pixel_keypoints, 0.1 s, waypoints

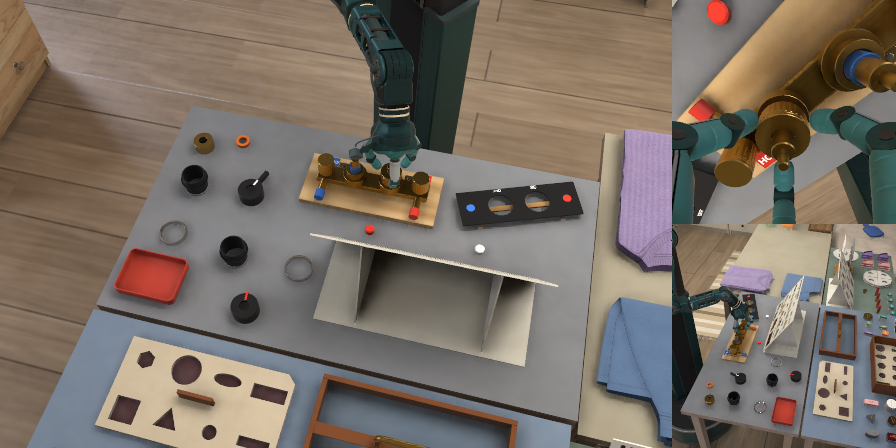R 119 -116 1523, 3 52 85, -4 -85 53, 49, tips 0 -33 152, 28 16 152, -28 16 152. Base. Camera 1321, -3 -52 -85

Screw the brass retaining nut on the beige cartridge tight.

R556364500556435501553400499t500500500i500500500m500500500 B500500500
